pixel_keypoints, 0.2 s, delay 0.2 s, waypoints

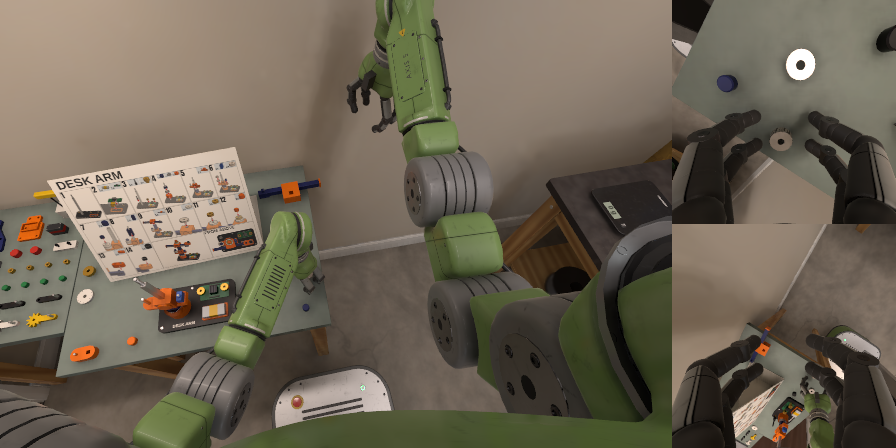R 79 -250 738, -11 38 92, 67 71 -21, 49, tips 19 -33 146, 18 32 147, -18 33 147, -18 -34 147. L -93 139 876, -1 49 87, -76 -57 32, 52, tips 19 34 146, 18 -34 146, -18 -33 146, -18 34 146. Base. Camera 856, 0 -49 -87

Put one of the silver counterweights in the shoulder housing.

R547270499522319500545350498t500500500i500501500m500500499r500499500 L460551511455565510475590509t500501501i500500501m500500500r500499500 B500500500
